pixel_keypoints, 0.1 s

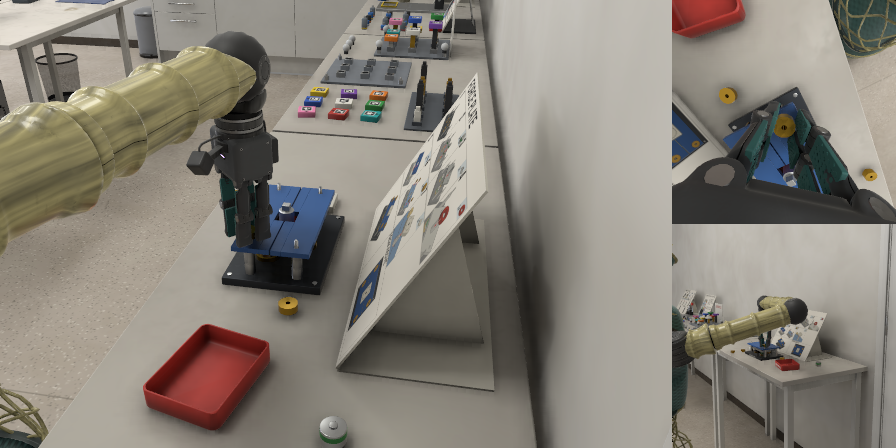R -128 3 885, -1 86 51, -57 -42 71, 23. Base. Camera 1358, 1 -87 -50

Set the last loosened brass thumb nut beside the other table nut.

R404387501418509504403494497 B500500500
